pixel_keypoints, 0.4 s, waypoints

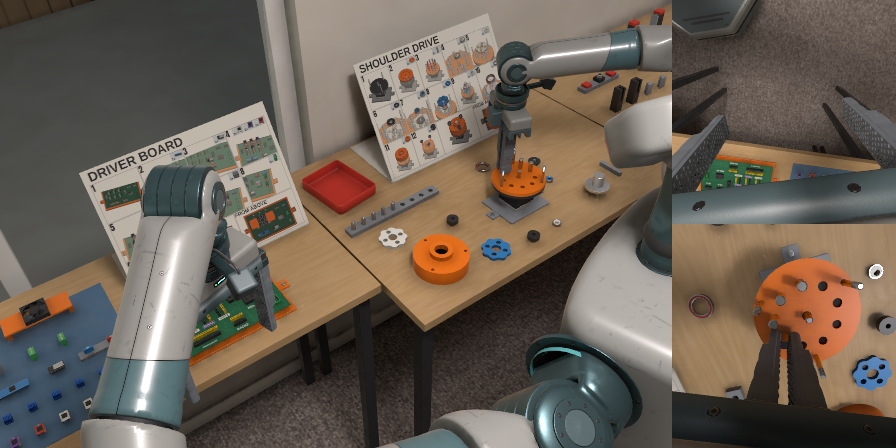R 381 -132 1529, 8 74 67, 18 65 -74, 8. L -136 168 865, 8 75 66, -63 55 -54, 128. Base. Camera 1046, -8 -74 -66

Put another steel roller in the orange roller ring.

R670347501662404504669421497 L375598500
